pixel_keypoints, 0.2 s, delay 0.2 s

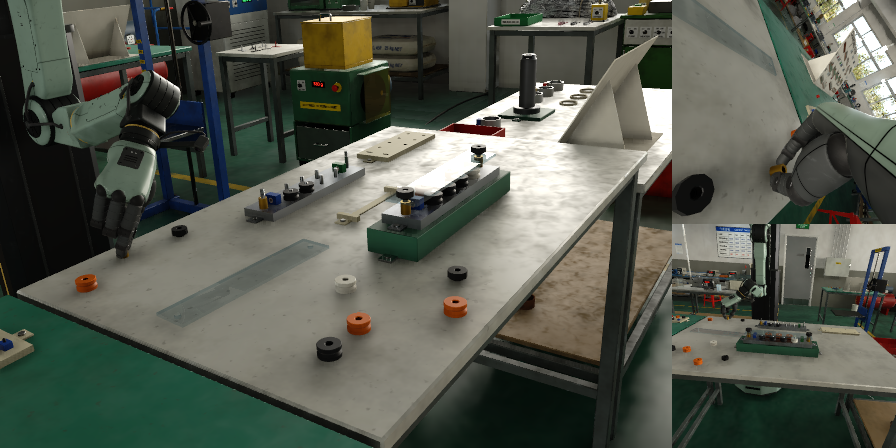R -347 34 1094, -27 93 26, 6 28 -96, 0, tips 20 41 148, 22 69 149, 8 53 86, -14 49 76. Base. Camera 435, -6 -93 -37

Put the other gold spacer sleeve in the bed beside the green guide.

R301413495t502517495i503483494m500500495r500501496 B500500500
